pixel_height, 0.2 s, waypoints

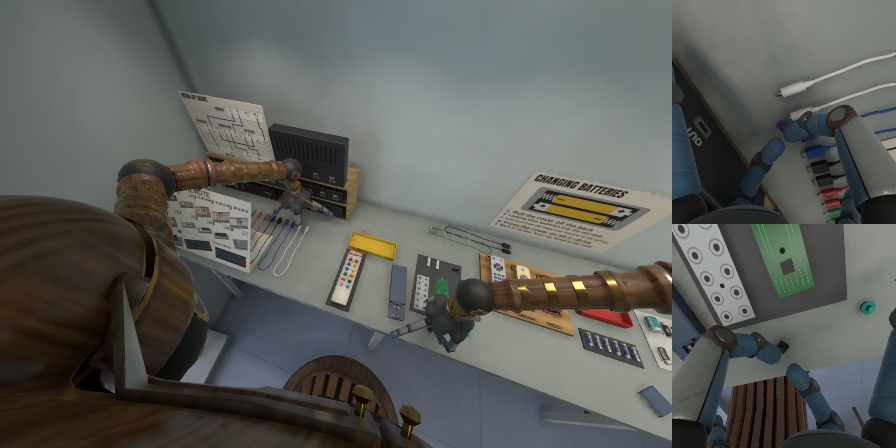R 326 798 190, 0 100 0, 17 0 -99, 16, tips 0 -18 162, 146 0 157, 0 18 163, -146 0 158. L -169 808 666, 0 100 0, 8 0 -100, 7, tips 0 13 163, 146 0 157, 0 -13 163, -144 0 159. Base. Head 20 52. Camera 837, 0 79 62, 100 0 0

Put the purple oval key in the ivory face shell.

R433327038500500500499t500500500i500500500m500500500r501500500 L299219021500500500499t500499500i499500500m500500500r498500498 B500500500 E499500
